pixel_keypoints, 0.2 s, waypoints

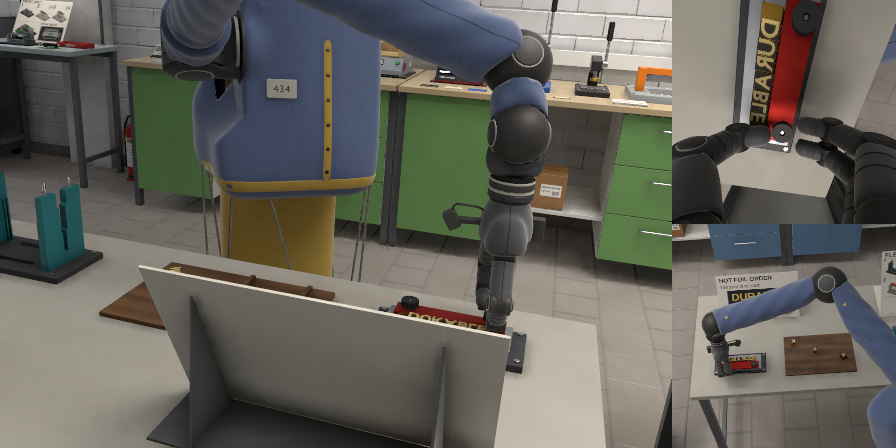R 224 131 941, -4 94 35, 19 -33 92, 28, tips 0 -26 158, 15 24 160, -15 25 160. Base. Camera 1358, 4 -94 -35

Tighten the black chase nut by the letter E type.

R666518500662645502648624497t500500500i500500500m500499500 B500500500
